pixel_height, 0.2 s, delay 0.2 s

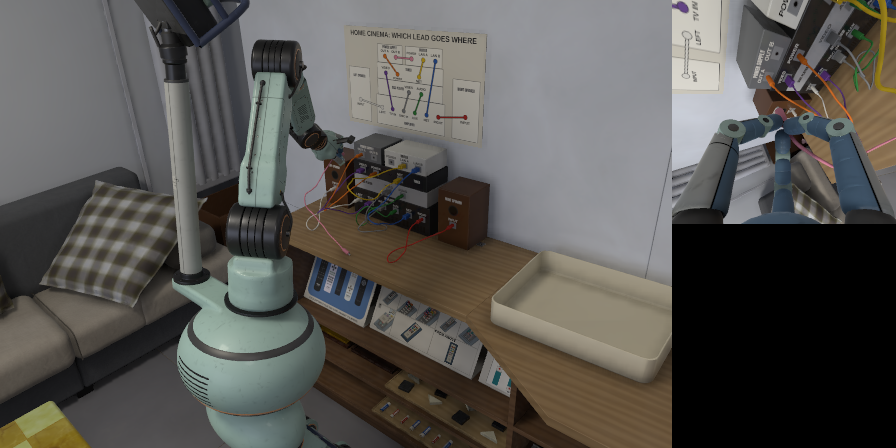R -39 630 1733, 35 57 75, -48 79 -38, 3, tips 0 -10 145, 7 4 137, -9 3 137. Base. Camera 923, -3 45 89, 100 7 0

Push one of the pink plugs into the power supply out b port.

R351161251524528494497t500505497i489496492m511496492 B500500500
